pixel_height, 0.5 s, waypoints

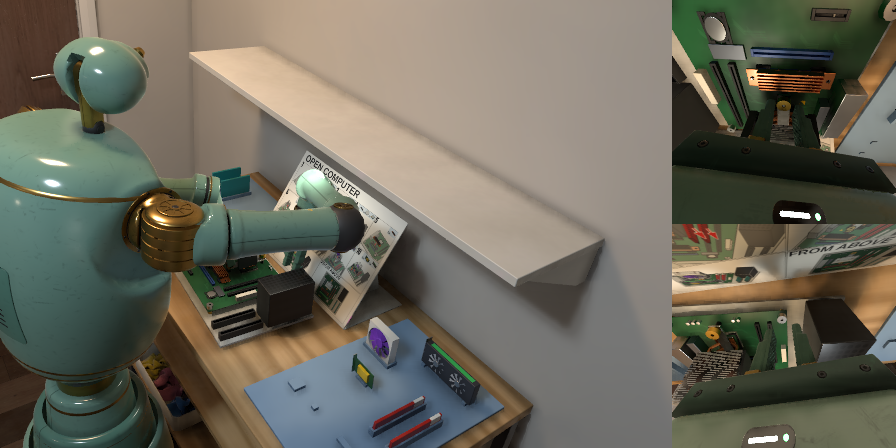R -14 871 1185, -19 97 -17, 68 1 -73, 24. L -175 895 1222, 27 96 10, -36 0 93, 25. Base. Camera 964, 6 53 85, 99 -11 0

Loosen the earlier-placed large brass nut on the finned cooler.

R291263093 L228259063500524500500 B500500500
